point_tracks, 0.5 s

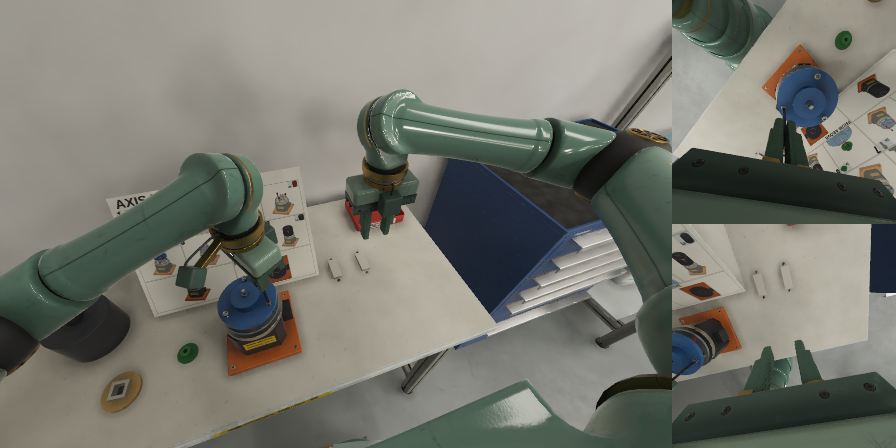R 75 11 504, 0 69 72, 96 -21 20, 30. L -132 100 457, 1 69 73, -75 -47 46, 4. Base. Camera 630, 0 -70 -72
0: (381.8, 177.6, 0.418)
1: (361.7, 231.4, 0.499)
2: (385.9, 225.8, 0.509)
10: (241.2, 235.6, 0.370)
11: (255.3, 276.5, 0.462)
12: (264.0, 284.5, 0.451)
base: (0.000, 0.000, 0.000)

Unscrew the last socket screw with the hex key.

10: (242.2, 237.2, 0.372)
11: (255.3, 279.9, 0.462)
12: (265.3, 283.2, 0.457)
